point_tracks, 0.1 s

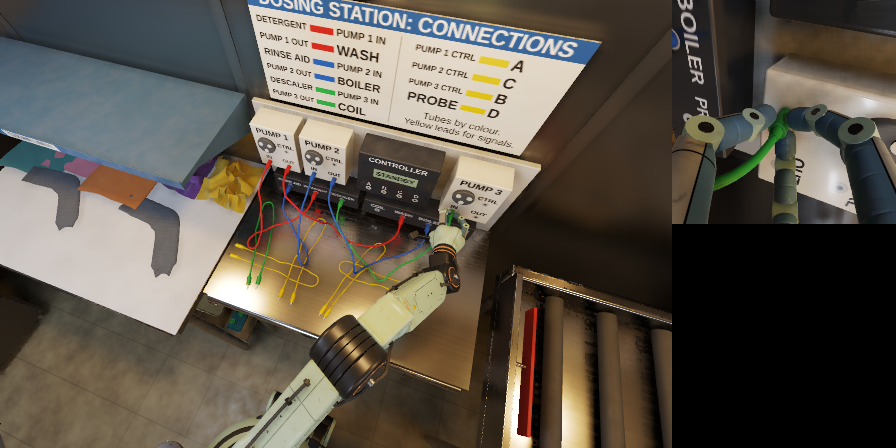R 342 -24 945, 35 -64 68, 43 -54 -72, 12, tips 0 -16 147, 10 6 145, -12 8 147. Base. Camera 1909, -2 -48 -88
0: (444.9, 242.5, 0.863)
1: (445.8, 218.0, 0.957)
2: (453.2, 212.1, 0.934)
3: (0.000, -0.016, 0.147)
4: (0.010, 0.006, 0.145)
5: (-0.012, 0.008, 0.147)
base: (0.000, 0.000, 0.000)

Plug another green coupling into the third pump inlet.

0: (442.2, 242.9, 0.851)
1: (441.7, 219.1, 0.949)
2: (452.1, 210.7, 0.917)
3: (0.000, -0.021, 0.147)
4: (0.018, 0.011, 0.146)
5: (-0.018, 0.010, 0.146)
